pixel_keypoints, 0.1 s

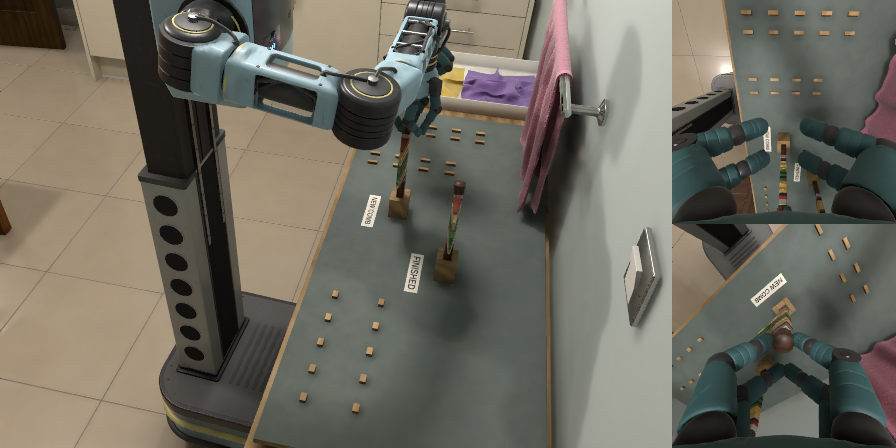R 154 -193 1331, -2 75 66, 76 -42 50, 15, tips 18 -16 130, 19 15 131, -19 6 127, -19 -6 127. L 183 -318 1471, -2 75 66, 98 16 -15, 26, tips 19 21 109, 19 -21 109, -19 -21 109, -19 21 109. Base. Camera 976, 2 -75 -66

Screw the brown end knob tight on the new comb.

R578273498568356503577354493t500513495i500480492m500492496r500509496 L588206500594285500570281500t500500500i500500500m500500500r500500500 B500500500
